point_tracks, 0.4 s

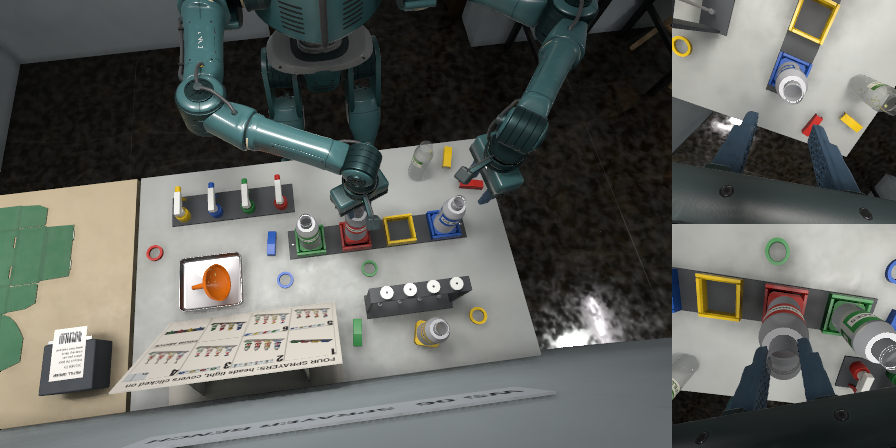R 48 -33 883, 2 34 94, -88 46 -15, 27. L 297 -78 819, 2 34 94, -28 -90 33, 50. Base. Camera 1021, -1 -34 -94
0: (358.7, 185.7, 0.770)
1: (365.6, 203.7, 0.887)
2: (347.4, 213.2, 0.880)
10: (499.5, 157.0, 0.707)
11: (471.2, 171.3, 0.831)
12: (484.5, 200.5, 0.808)
base: (0.000, 0.000, 0.000)

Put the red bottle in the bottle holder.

0: (358.0, 185.9, 0.773)
1: (363.7, 204.6, 0.889)
2: (348.1, 212.7, 0.883)
